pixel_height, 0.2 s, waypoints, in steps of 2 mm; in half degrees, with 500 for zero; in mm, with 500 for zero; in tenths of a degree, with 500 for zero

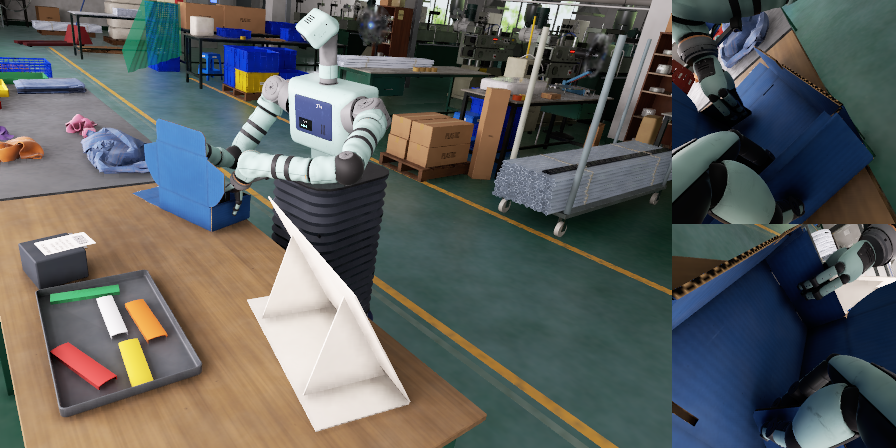R -461 636 1523, -22 96 -19, 63 0 -77, 0, tips 14 32 104, 18 42 105, 4 41 104. L -265 622 1424, 7 100 -3, 84 -7 -53, 3, tips 12 -32 103, 16 -48 103, 3 -49 103. Base. Camera 1462, 4 40 91, 100 -10 0

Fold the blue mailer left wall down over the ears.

R178199412500500500500t503526487i498482491m500495497 L231212419497500496497t506470483i500519490m501509496 B500500500
